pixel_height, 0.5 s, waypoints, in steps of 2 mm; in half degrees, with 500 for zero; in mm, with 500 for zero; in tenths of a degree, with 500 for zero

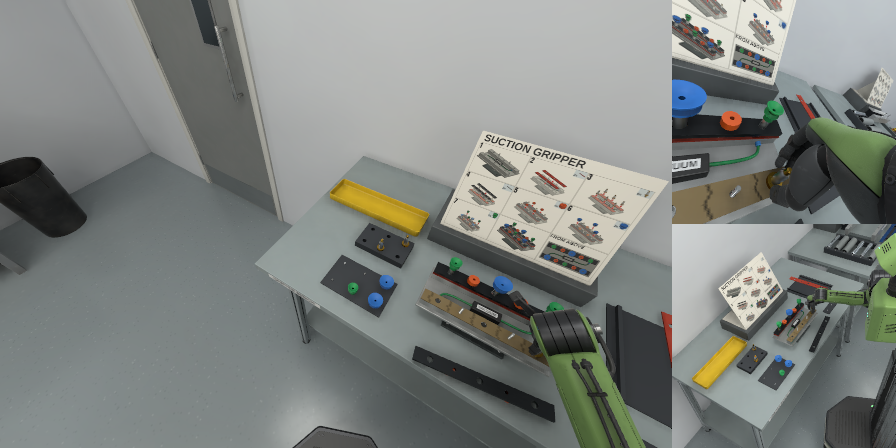R 454 634 201, 0 100 -1, 97 0 25, 23, tips 16 28 124, 24 66 126, 7 66 126, -10 40 66. Base. Camera 1597, 0 74 67, 100 0 0

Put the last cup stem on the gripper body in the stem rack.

R541348480500499500489t499505500i500493500m500494500r500500500 B500500500
